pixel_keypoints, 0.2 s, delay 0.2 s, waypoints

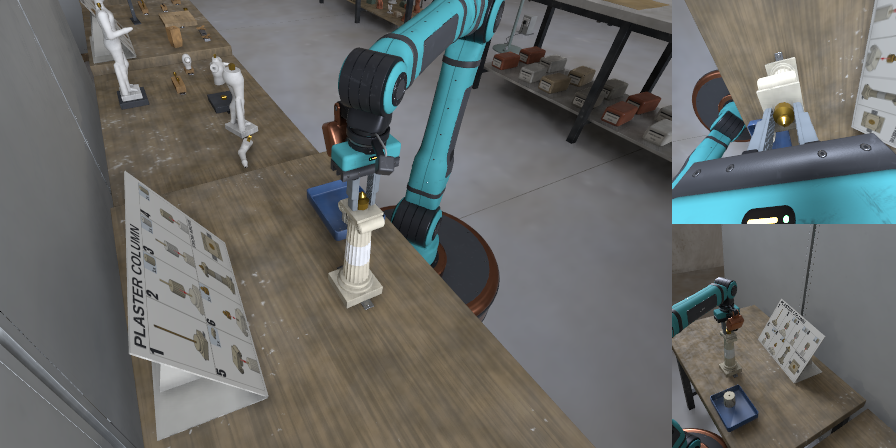R 48 -44 721, -3 74 68, -89 30 -36, 27. Camera 717, 2 -73 -68

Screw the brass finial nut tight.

R530378500538456503510469497
